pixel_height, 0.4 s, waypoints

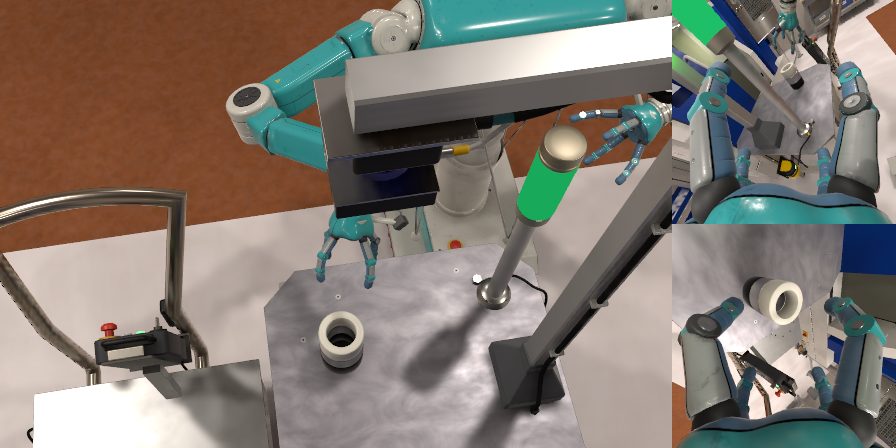R 1 1290 548, -9 79 -60, -78 -43 -45, 106, tips 0 -60 123, 60 0 123, 0 60 123, -60 0 123. L 481 1232 766, -86 18 -49, -51 -17 84, 126, tips 0 73 123, 73 0 123, 0 -73 123, -73 0 123. Camera 1537, -1 90 44, 100 2 0

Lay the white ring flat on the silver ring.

done
